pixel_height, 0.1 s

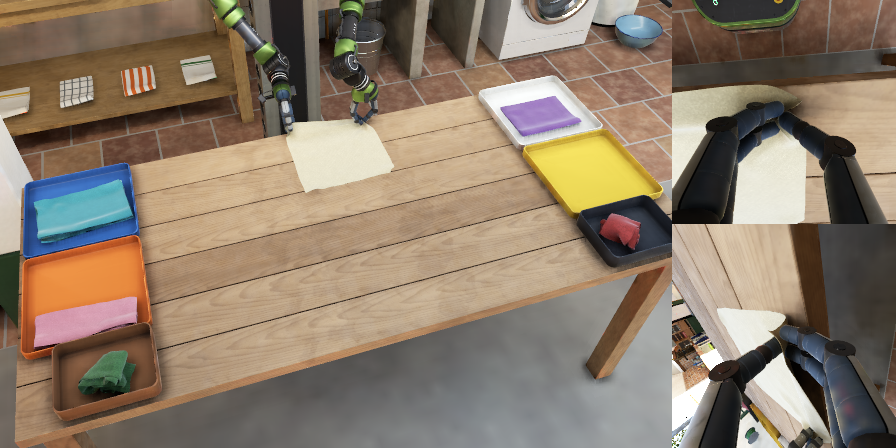R -162 1361 1673, 22 70 -68, -5 70 71, 0, tips 0 -6 145, 12 4 146, -12 7 147. L 90 1372 1729, -1 100 1, 99 0 14, 0, tips 0 3 145, 12 -9 146, -12 -11 145. Base. Camera 1393, 0 74 67, 100 0 0

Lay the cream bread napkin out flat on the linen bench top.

R289126032500500500523t500485500i500516500m500514500 L363118020500500500511t500512501i500496500m500498501
